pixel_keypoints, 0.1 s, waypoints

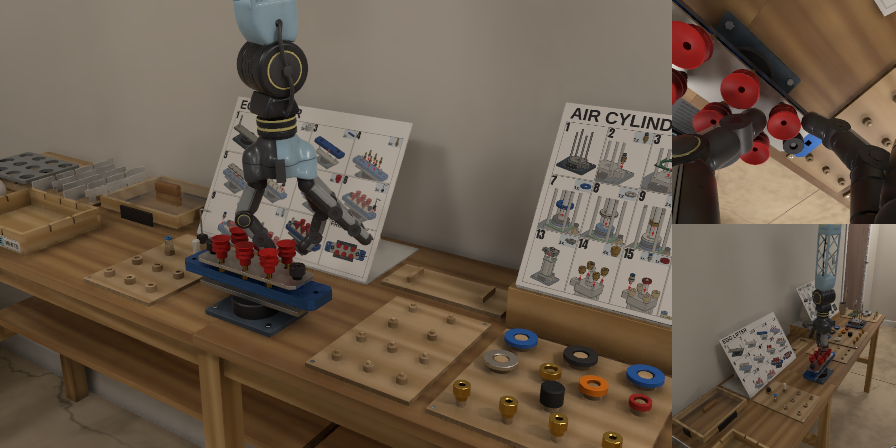R -78 29 1216, 5 93 37, 99 -8 7, 33, tips 0 -29 175, 30 116 164, 0 27 178, -30 122 159. Base. Camera 1381, -1 -93 -36

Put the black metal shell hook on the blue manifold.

R443416500431527499468522500t500499500i500507493m500499500r500502498 B500500500
